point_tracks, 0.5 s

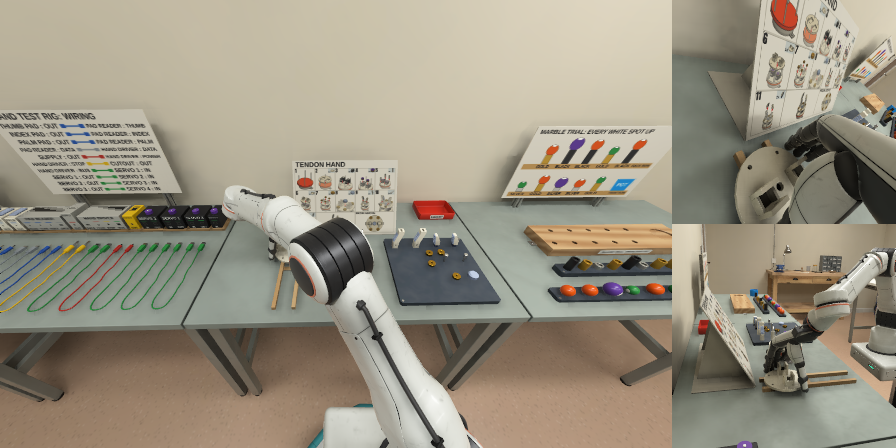R -162 88 866, 0 78 62, 85 -33 41, 136, tips 21 -16 175, 29 149 176, 5 149 178, -18 150 172, -39 143 148. Base. Camera 620, 0 -78 -62
0: (287.9, 221.4, 0.791)
1: (272.0, 254.4, 0.834)
2: (310.6, 239.1, 0.898)
3: (0.021, -0.016, 0.175)
4: (0.029, 0.149, 0.176)
5: (0.005, 0.149, 0.178)
6: (-0.018, 0.150, 0.172)
7: (-0.039, 0.143, 0.148)
base: (0.000, 0.000, 0.000)

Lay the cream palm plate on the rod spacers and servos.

0: (288.0, 221.5, 0.791)
1: (274.5, 253.5, 0.838)
2: (308.6, 240.0, 0.894)
3: (0.021, -0.005, 0.177)
4: (0.029, 0.139, 0.178)
5: (0.005, 0.144, 0.178)
6: (-0.018, 0.144, 0.172)
7: (-0.039, 0.136, 0.151)
